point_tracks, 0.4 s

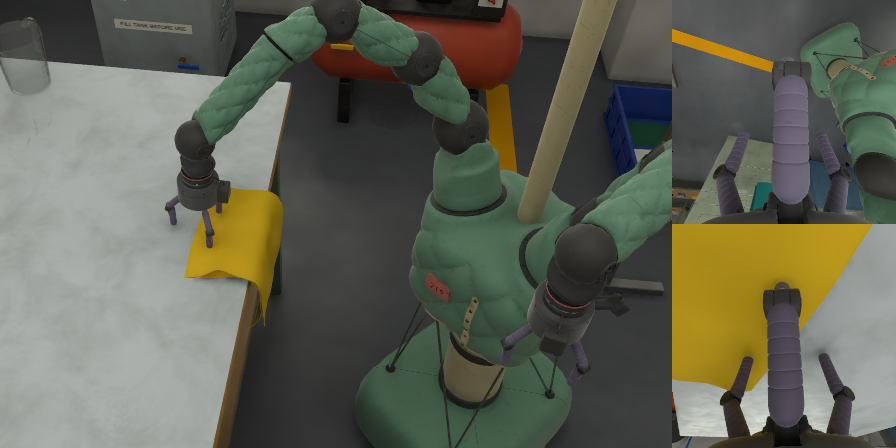R -286 7 1618, -9 67 73, -58 57 -59, 102. L 312 203 1165, -4 68 74, -64 -58 50, 102. Camera 2027, 4 -68 -73
0: (197.4, 186.0, 1.529)
1: (219.3, 210.1, 1.653)
2: (179.9, 242.9, 1.582)
10: (559.7, 309.5, 1.077)
11: (509.1, 330.1, 1.195)
12: (571.2, 383.7, 1.135)

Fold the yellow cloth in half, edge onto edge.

0: (162.3, 184.2, 1.535)
1: (186.0, 208.4, 1.659)
2: (145.4, 240.8, 1.587)
10: (559.2, 309.5, 1.077)
11: (508.8, 330.2, 1.196)
12: (571.0, 383.7, 1.135)
